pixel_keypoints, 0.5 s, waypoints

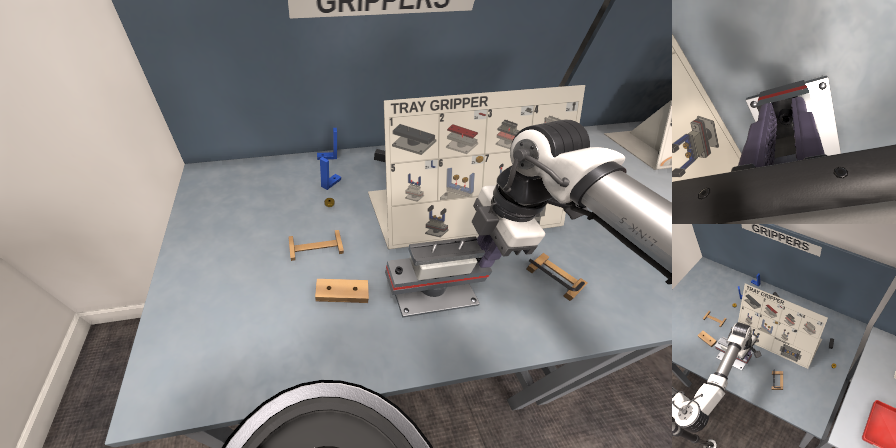R 267 57 550, 0 68 74, 10 73 -67, 17. Base. Camera 528, 0 -68 -74

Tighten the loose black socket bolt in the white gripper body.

R674473502640538489650549515 B500500500
